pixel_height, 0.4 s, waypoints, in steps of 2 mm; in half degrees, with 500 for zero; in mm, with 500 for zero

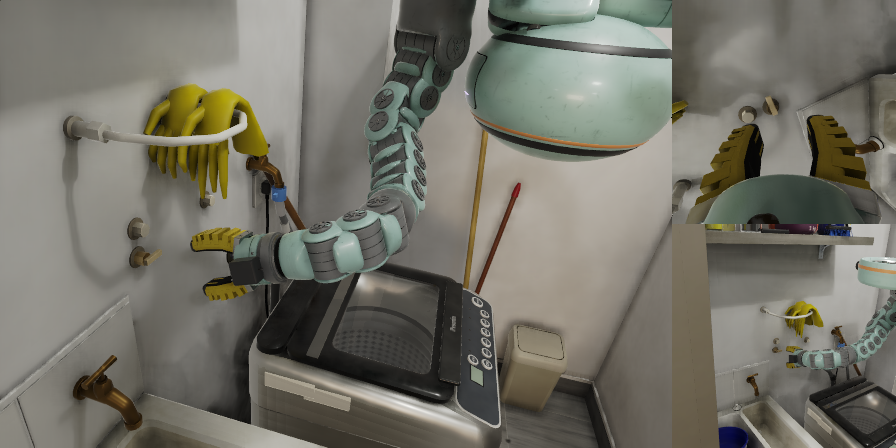R -156 360 546, -91 33 24, 27 93 -25, 48. Camera 1473, 4 46 89, 100 -8 0

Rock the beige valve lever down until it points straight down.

R193250560521494505499
